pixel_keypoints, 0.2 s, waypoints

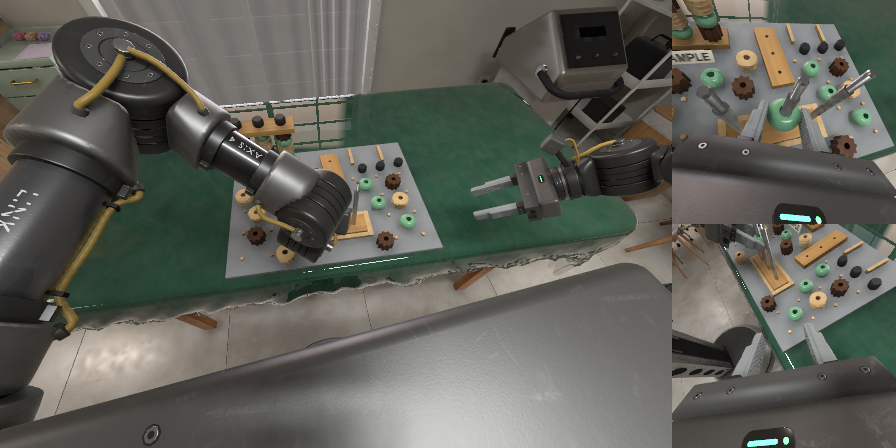R 306 -45 527, -75 22 63, 20 -83 52, 54. L -10 -42 595, 18 -28 94, 97 19 -13, 42. Camera 594, 0 -54 -84

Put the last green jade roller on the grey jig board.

R714440501643488501640447501 L483481458506466466484460465
